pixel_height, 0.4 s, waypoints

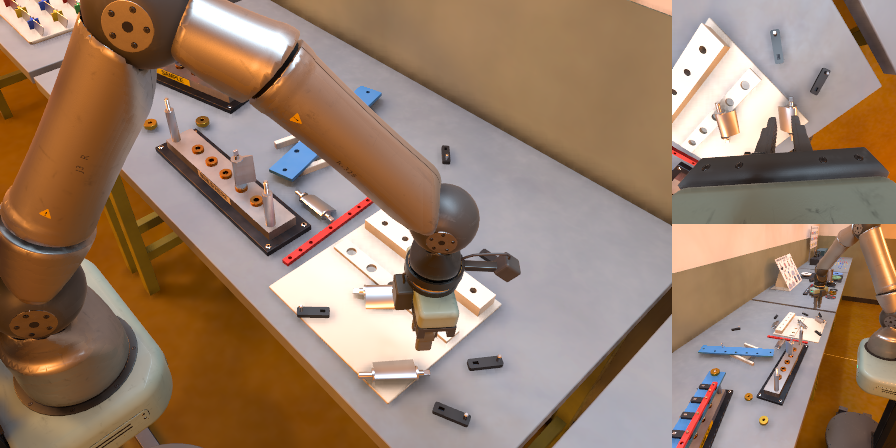R 114 684 454, -1 100 0, 6 0 -100, 20. Camera 782, 0 72 70, 100 1 0

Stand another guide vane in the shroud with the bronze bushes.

R430352074500503499500
